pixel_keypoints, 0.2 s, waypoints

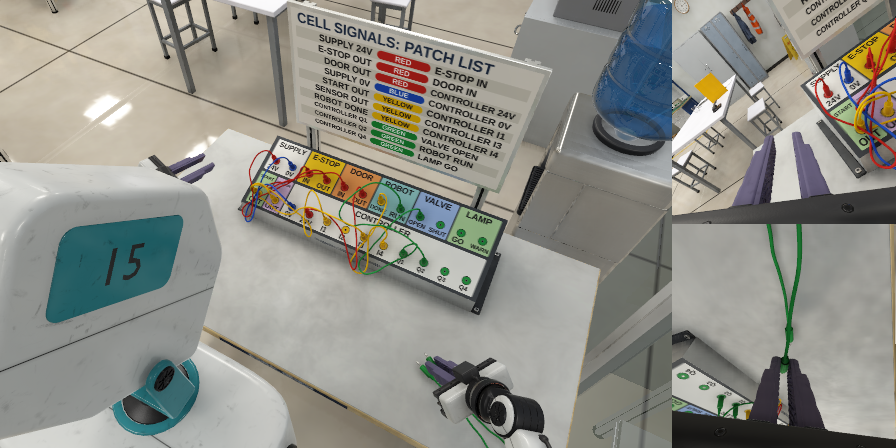R 206 293 920, -26 1 97, -88 41 -24, 10. L -338 -156 1143, 44 -44 78, 71 70 0, 23. Base. Camera 981, 0 -62 -79

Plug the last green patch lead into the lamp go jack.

R627699494605677495598686499 L335433500 B500500500
